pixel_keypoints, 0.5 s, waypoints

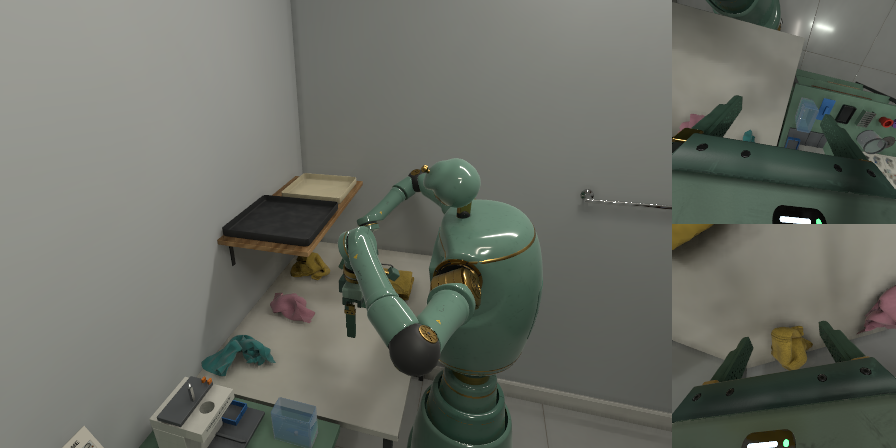R 50 150 1731, -35 71 61, -52 39 -76, 93. L 57 236 1057, 3 90 43, -32 42 -85, 110. Base. Camera 1010, -3 -90 -43

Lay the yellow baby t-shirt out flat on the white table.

R519525519512544516500560523 L521578500 B500500500
